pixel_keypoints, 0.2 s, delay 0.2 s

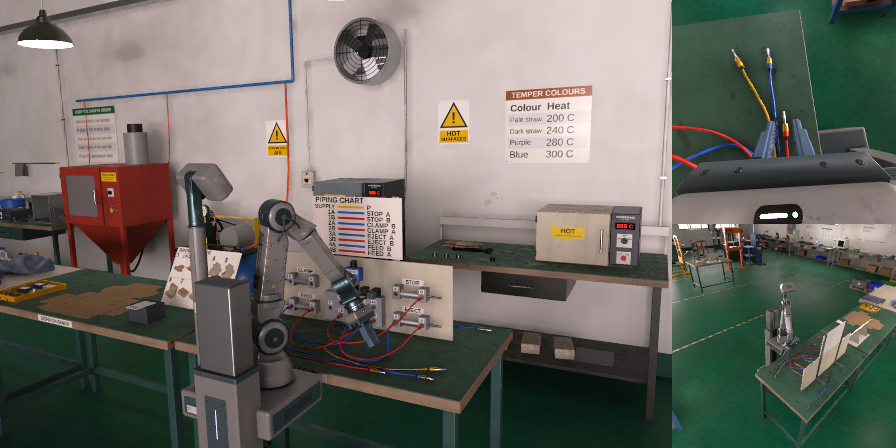R 126 401 1892, 45 88 -13, -53 15 -84, 24. Base. Camera 1625, -3 -99 -16

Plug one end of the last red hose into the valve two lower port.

R519654507537698506531704506 B500500500
